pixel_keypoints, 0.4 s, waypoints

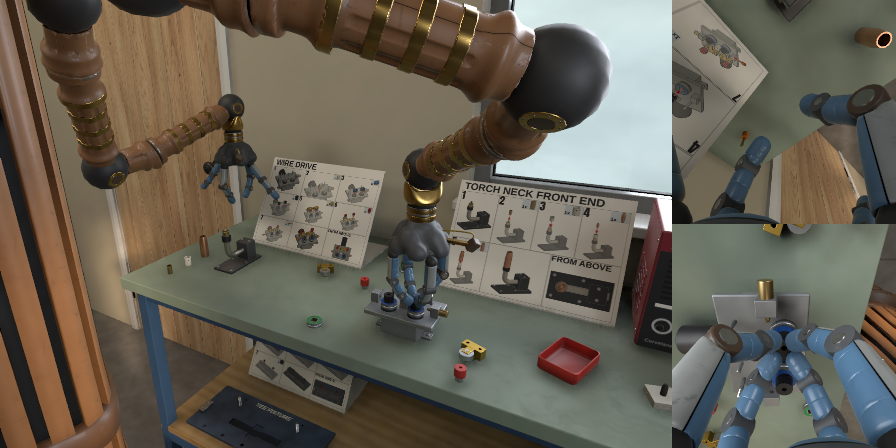R 174 156 993, 1 94 35, -97 10 -23, 13, tips 0 -16 179, 16 0 178, 0 17 179, -16 0 179. L -319 -94 1509, 1 94 35, -44 32 -84, 51, tips 0 35 179, 145 0 158, 0 -35 179, -145 0 158. Base. Camera 606, -1 -94 -35

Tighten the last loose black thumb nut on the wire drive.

R582531500583609491575605509t500505498i494500497m499492496r507500497 L400403500395461497410451503t500500500i501500500m500500500r499500499 B500500500
